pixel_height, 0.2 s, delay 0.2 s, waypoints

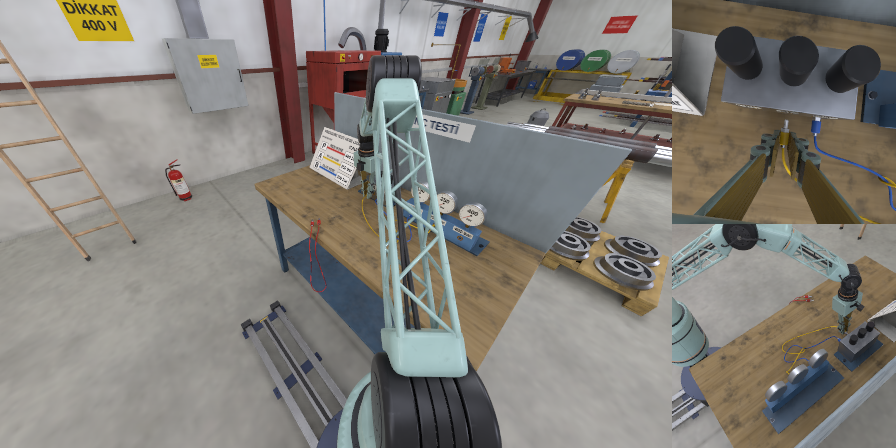R 176 647 1084, 10 99 8, 65 -1 -76, 15. Base. Camera 716, 0 62 78, 100 0 0

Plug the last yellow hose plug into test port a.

R368191069500498500493 B500500499
